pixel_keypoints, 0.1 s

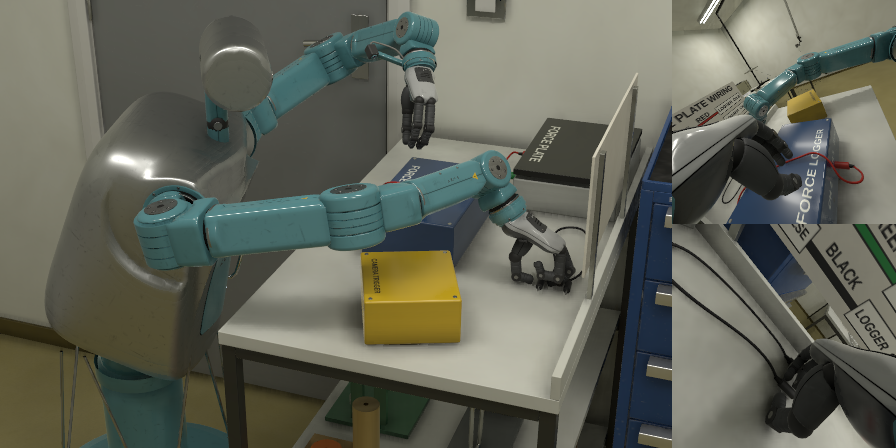R 348 109 1914, -2 94 34, 95 12 -30, 11, tips 17 28 106, 17 66 107, 6 44 74. L 141 -158 2097, -17 97 19, -32 -24 92, 24, tips 15 -27 124, 21 -66 125, 4 -66 125. Base. Camera 929, -2 -90 -43

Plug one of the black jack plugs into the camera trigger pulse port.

R706496500693592500708596501t500502500i500498501m500500500 L585278500t500500500i500500500m500500500 B500500500
